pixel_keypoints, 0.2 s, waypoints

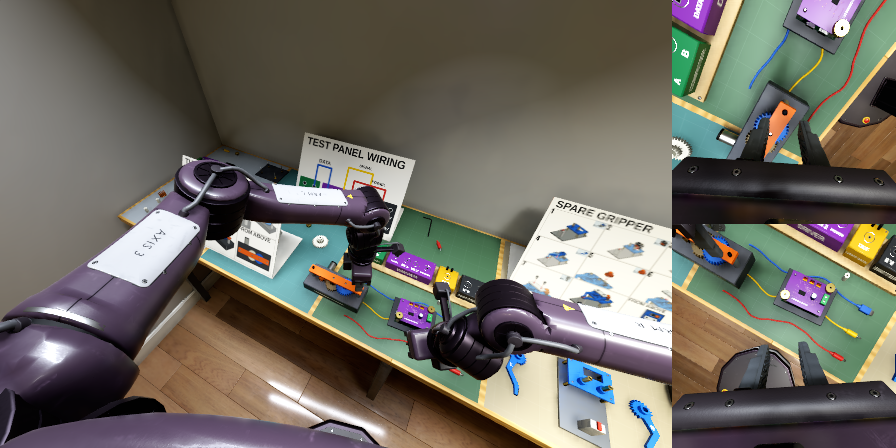R 185 248 580, -4 34 94, 99 -10 8, 34. L 64 159 747, 0 67 74, -4 74 -67, 34. Base. Camera 782, 0 -67 -75

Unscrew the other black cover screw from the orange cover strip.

R606674500571671500595666500 L527549505520598506525574503 B500500500
